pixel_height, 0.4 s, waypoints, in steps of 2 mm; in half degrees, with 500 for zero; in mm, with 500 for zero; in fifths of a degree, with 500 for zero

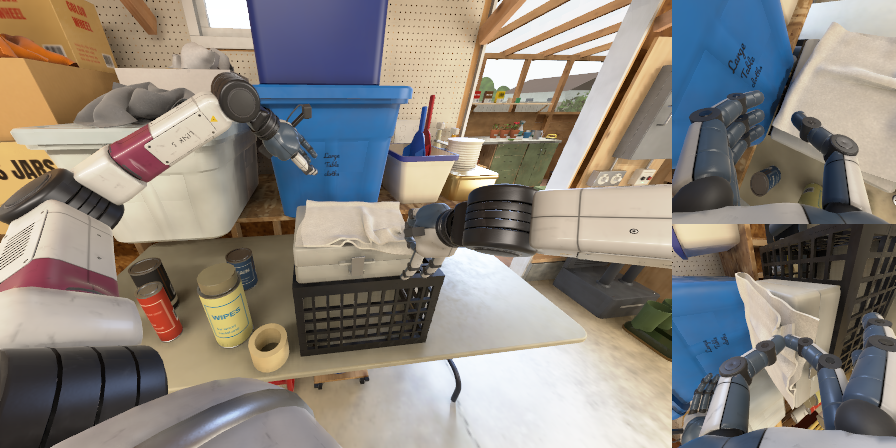R 161 252 423, -13 56 82, 8 83 -55, 0, tips 0 -7 144, 23 89 139, 0 7 147, -23 89 139. L -69 145 601, 49 67 56, 39 40 -83, 31, tips 0 18 145, 23 -31 146, 0 -31 147, -23 -31 146. Head 38 28. Camera 1420, 0 47 88, 100 0 0

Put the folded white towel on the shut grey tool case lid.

R407229587490506514533t500482501i500514490m500518500r500510493 L309165637500500500501t500500500i500499500m500500500r500499500
